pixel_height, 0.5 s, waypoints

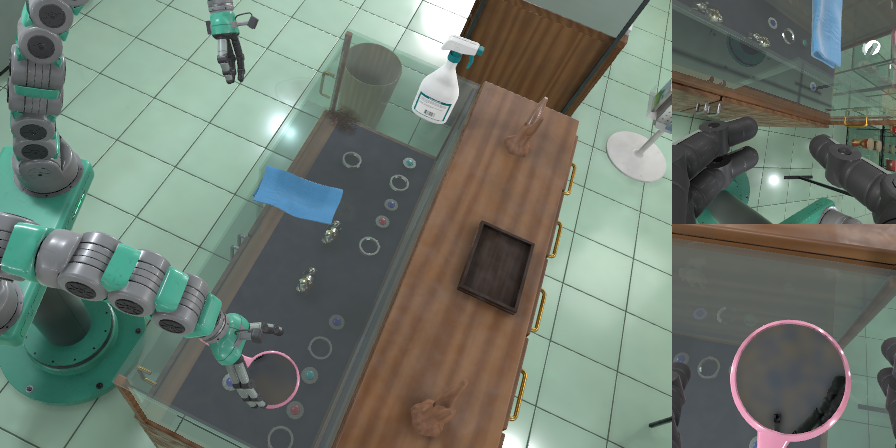R 36 1072 316, 65 73 -19, -21 -7 -98, 126, tips 0 -75 146, 12 74 146, -12 74 147. L -95 1007 1004, 23 71 -66, -23 -62 -75, 35, tips 0 26 146, 12 -26 147, -12 -25 147. Camera 1134, 14 85 51, 99 -16 0

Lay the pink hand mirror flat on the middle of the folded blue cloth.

R264371059500500500500t500500500i500499500m500499500 L232075127500500500500t500500500i500500500m500499500
